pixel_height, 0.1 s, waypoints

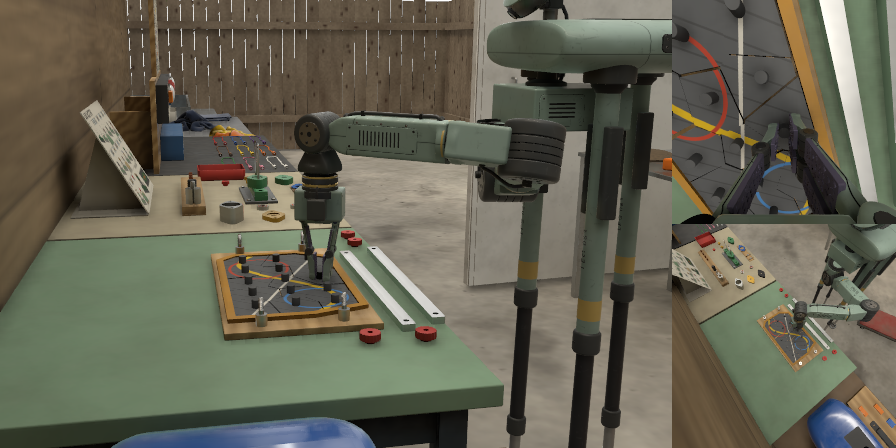R -27 394 1346, 0 100 0, 99 0 -14, 12. Base. Camera 428, 0 22 97, 100 0 0

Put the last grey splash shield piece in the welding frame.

R319268034500499500514 B500500500
